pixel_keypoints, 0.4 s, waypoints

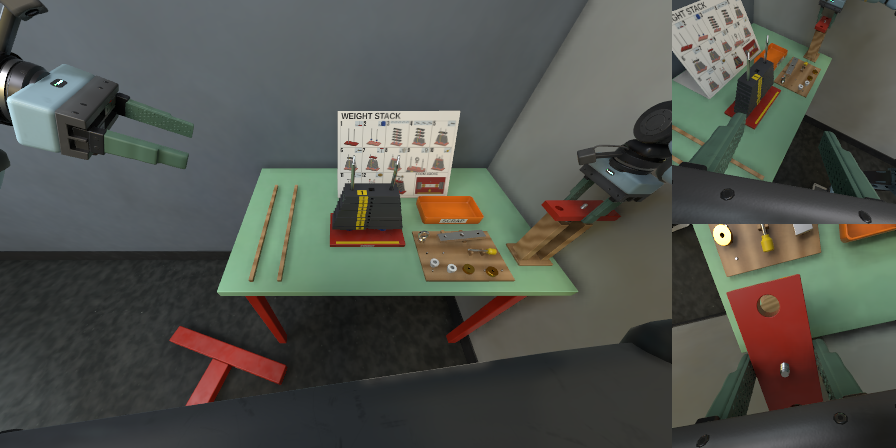R 593 -37 544, 0 66 75, 0 -75 66, 56. L -212 -112 305, 80 16 58, 31 72 -62, 74. Base. Head -7 49. Camera 587, 0 -66 -75

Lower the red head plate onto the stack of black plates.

R830360366781454392758426389 L206315497338405497347354498
